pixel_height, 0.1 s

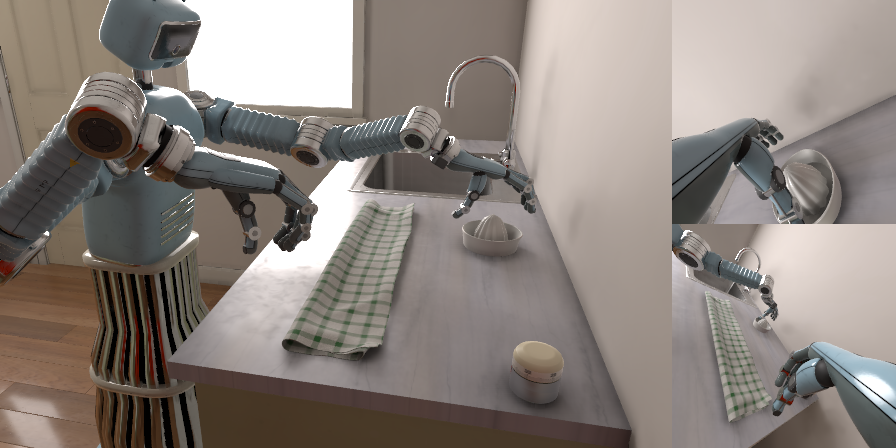R -93 272 629, 3 100 2, 89 -4 45, 26, tips 16 68 126, 25 110 128, 7 111 128, -11 111 122, -27 113 106. L 333 387 1038, 3 100 0, -99 3 -13, 108, tips 16 -9 119, 25 -170 118, 7 -170 118, -12 -171 113, -28 -167 90. Camera 466, 0 37 93, 100 0 0

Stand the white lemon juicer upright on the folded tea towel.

R265239193500500500499t500501500i501499500m500500500r500500500l499500500 L490221057500492501500t501500500i500500500m500500500r500500500l500500500
